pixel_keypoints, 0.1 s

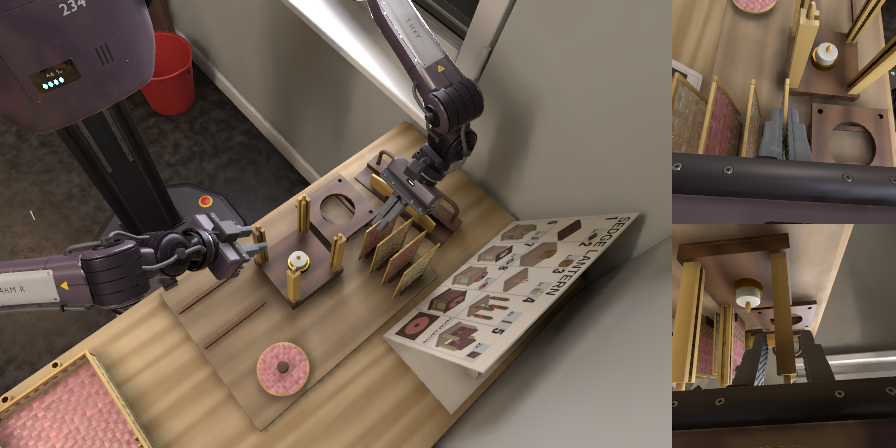R -154 30 869, 49 -7 87, -64 -70 31, 32. L 87 -2 910, -56 71 42, -65 -69 30, 3. Base. Camera 943, 7 -46 -89

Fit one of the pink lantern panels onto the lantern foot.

R357540468417545470398512474 L585415469542482470548492472 B500500500
